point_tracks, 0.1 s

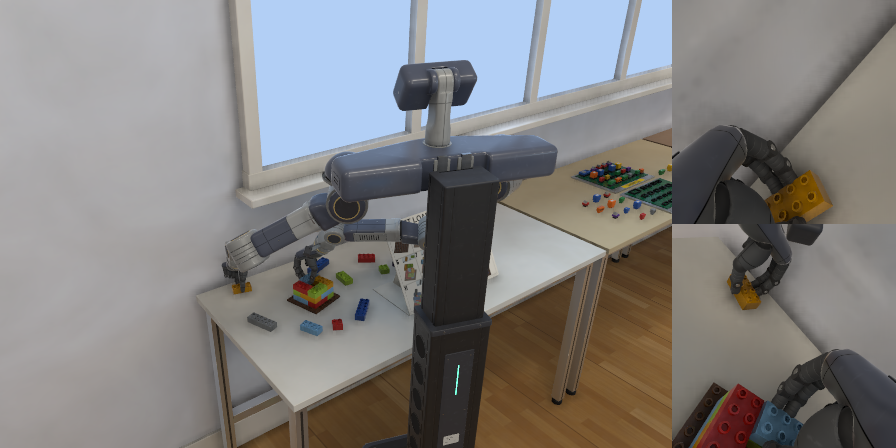R -98 178 1995, 1 89 46, -78 -28 56, 25, tips 14 26 124, 23 66 125, 7 67 125, -10 43 56, -22 42 51. L -325 210 2047, 2 89 46, 32 43 -84, 25, tips 15 -26 124, 24 -66 125, 5 -66 125, -10 -42 56, -22 -42 51. Base. Camera 1917, -1 -89 -46
0: (304.4, 245.0, 1.940)
1: (310.8, 278.5, 1.982)
2: (300.6, 274.0, 2.007)
3: (0.014, 0.026, 0.124)
4: (0.023, 0.066, 0.125)
5: (0.007, 0.067, 0.125)
6: (-0.010, 0.043, 0.056)
7: (-0.022, 0.042, 0.051)
10: (237.3, 254.0, 1.992)
11: (241.7, 287.6, 2.028)
12: (239.2, 280.8, 2.066)
13: (0.015, -0.026, 0.124)
14: (0.024, -0.066, 0.125)
15: (0.005, -0.066, 0.125)
16: (-0.010, -0.042, 0.056)
17: (-0.022, -0.042, 0.051)
base: (0.000, 0.000, 0.000)

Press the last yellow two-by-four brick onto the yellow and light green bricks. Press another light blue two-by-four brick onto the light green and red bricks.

0: (304.5, 246.0, 1.941)
1: (309.1, 278.7, 1.988)
2: (302.3, 275.7, 2.005)
3: (0.016, 0.058, 0.112)
4: (0.022, 0.052, 0.120)
5: (0.005, 0.049, 0.118)
6: (-0.010, 0.043, 0.055)
10: (237.3, 254.0, 1.992)
11: (241.3, 286.5, 2.034)
12: (239.6, 281.9, 2.060)
13: (0.018, -0.059, 0.111)
14: (0.022, -0.049, 0.119)
15: (0.005, -0.049, 0.118)
16: (-0.010, -0.042, 0.057)
